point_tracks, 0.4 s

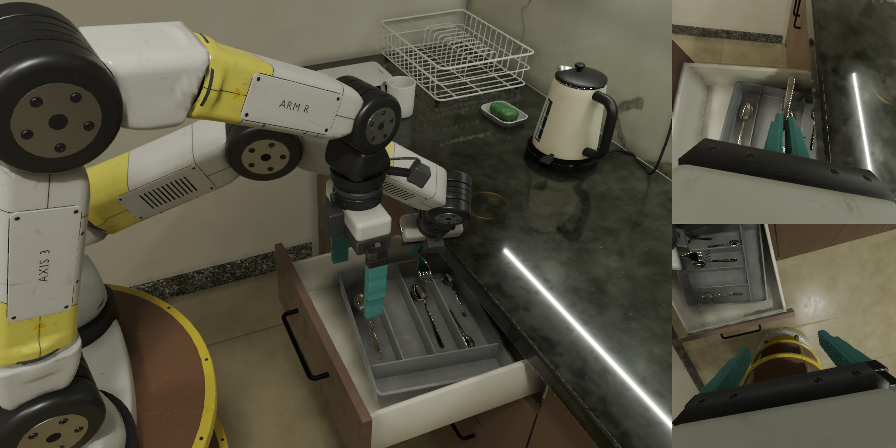R 28 80 873, 0 79 61, 37 57 -74, 110. L 167 48 1267, -8 35 93, 99 -11 13, 7. Camera 1012, -1 -79 -61
0: (356.2, 211.1, 0.800)
1: (337.8, 251.7, 0.921)
2: (373.6, 309.9, 0.825)
10: (429.0, 226.3, 1.156)
11: (422.3, 245.7, 1.269)
12: (409.7, 247.1, 1.266)

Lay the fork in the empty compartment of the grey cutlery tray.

0: (356.1, 211.3, 0.800)
1: (337.9, 251.8, 0.921)
2: (373.7, 310.0, 0.825)
10: (415.1, 262.2, 1.184)
11: (406.8, 278.3, 1.297)
12: (397.7, 279.7, 1.294)
